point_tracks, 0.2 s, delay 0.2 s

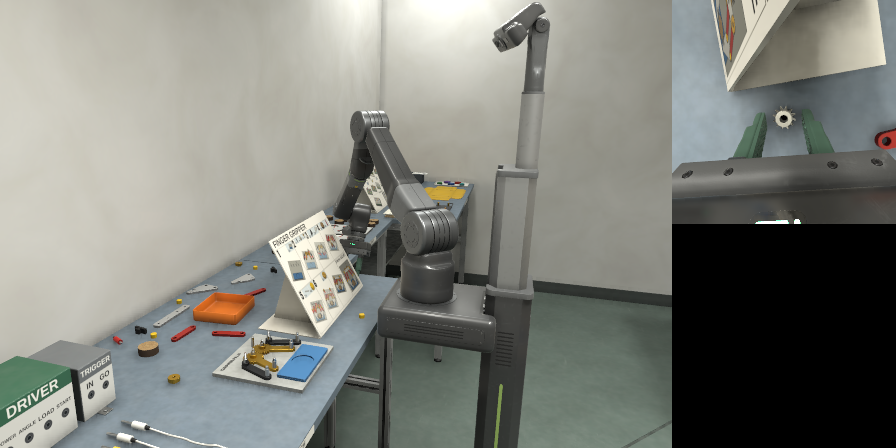R 52 181 1840, -16 98 -12, -91 -10 39, 40. Base. Camera 644, 0 -97 -24
0: (354.5, 240.4, 1.854)
1: (357.0, 274.2, 1.828)
2: (341.7, 271.9, 1.851)
base: (0.000, 0.000, 0.000)

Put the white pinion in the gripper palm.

0: (354.6, 240.4, 1.855)
1: (352.0, 273.4, 1.836)
2: (346.9, 272.6, 1.844)
